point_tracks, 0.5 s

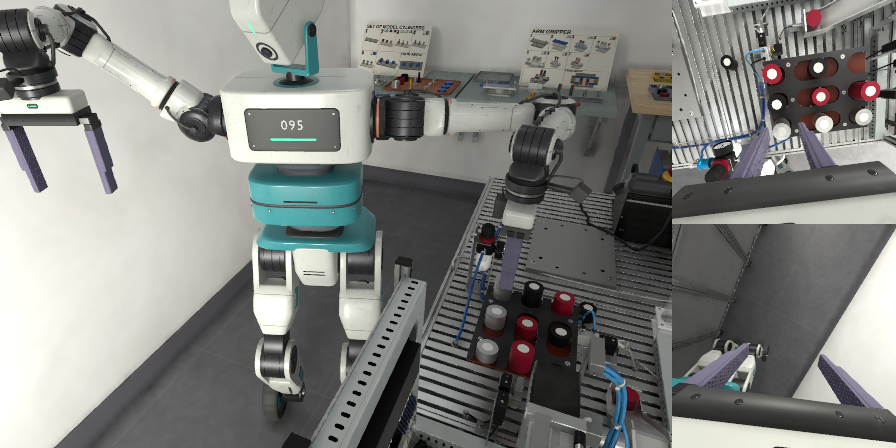R -473 -71 828, 4 85 52, -99 -3 12, 128. L 330 94 875, 4 85 52, -43 48 -76, 53. Base. Camera 716, -4 -85 -52
0: (48.8, 119.4, 0.765)
1: (111.4, 184.4, 0.818)
2: (35.9, 183.1, 0.837)
10: (518.4, 218.0, 0.812)
11: (504.9, 283.2, 0.847)
12: (510.4, 261.5, 0.902)
base: (0.000, 0.000, 0.000)

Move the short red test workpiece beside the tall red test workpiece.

0: (48.7, 119.5, 0.765)
1: (111.4, 184.6, 0.818)
2: (35.9, 183.2, 0.837)
10: (543.5, 244.9, 0.737)
11: (527.6, 315.0, 0.772)
12: (532.0, 289.1, 0.827)
